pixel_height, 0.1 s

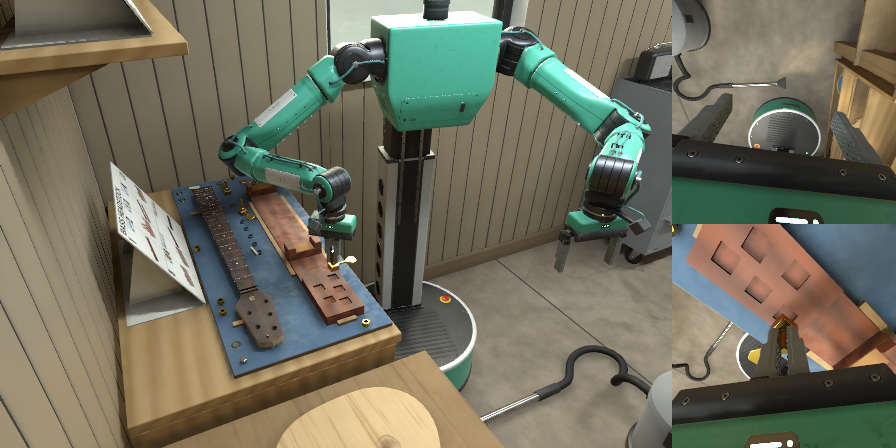R -21 728 1020, 0 100 0, -96 0 27, 8. L 528 636 860, 0 100 0, -98 0 -20, 110. Base. Camera 833, -1 52 85, 100 2 0

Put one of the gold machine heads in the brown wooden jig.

R332259096499501500492 L584261197500500500500 B500500500
